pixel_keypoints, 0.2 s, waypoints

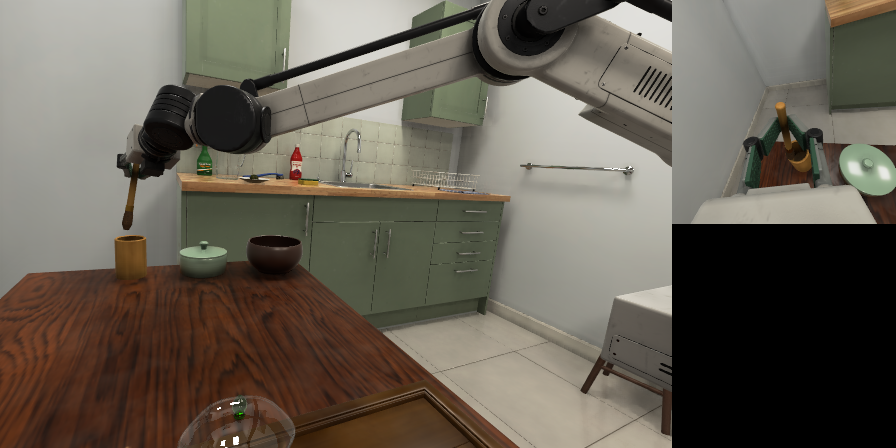R -418 -110 707, -67 23 71, 74 8 67, 13. Base. Camera 1032, 8 -98 -17

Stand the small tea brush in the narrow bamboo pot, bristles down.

R316394526290421519299422509 B500500500
